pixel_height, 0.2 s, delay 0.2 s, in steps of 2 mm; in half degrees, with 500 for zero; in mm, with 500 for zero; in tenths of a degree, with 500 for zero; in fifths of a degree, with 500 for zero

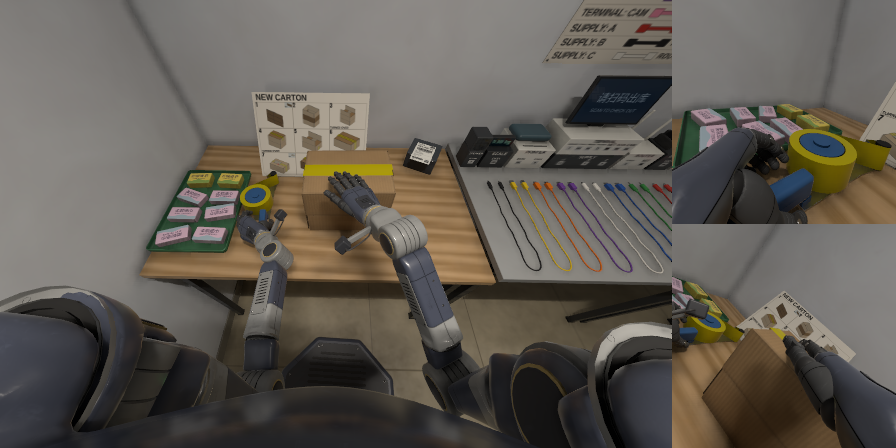R 28 497 373, -17 91 37, -38 -41 83, 29, tips 56 104 74, 27 143 97, 4 153 102, -18 145 97, -40 123 85. L -264 634 450, -3 65 76, 94 28 -20, 58, tips 15 -10 124, 21 -83 125, 4 -83 125, -12 -83 121, -27 -86 109. Base. Head 3 56. Camera 1435, 0 83 56, 100 0 0

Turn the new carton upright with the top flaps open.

R345211469500500500499t500500500i500500500m500500500r500500500l500500500 L258215408500500500499t500500500i501500500m500500500r500500500l500500500 B500500500
